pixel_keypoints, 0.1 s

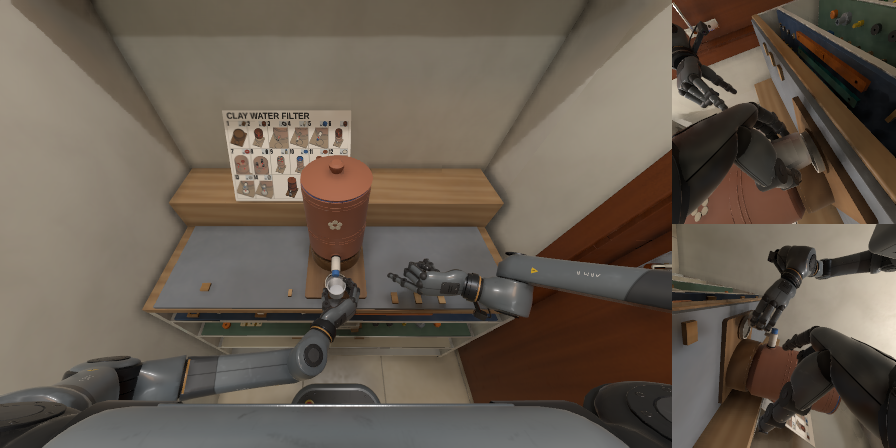R 205 121 619, -38 -38 84, -92 18 -34, 71, tips 16 -13 122, 29 106 123, 6 44 75, -13 40 67. L 4 200 679, -19 -49 85, -98 16 -13, 50, tips 17 -12 124, 26 -79 125, 6 -80 125, -15 -73 121. Base. Head 0 50. Camera 725, 0 -64 -77

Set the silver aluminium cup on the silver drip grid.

R607605500585559498560569502t500500500i500500500m500500501r500500500 L509647501491598502511592500t500498500i500501500m500502500r500499500 B500500500 E501500
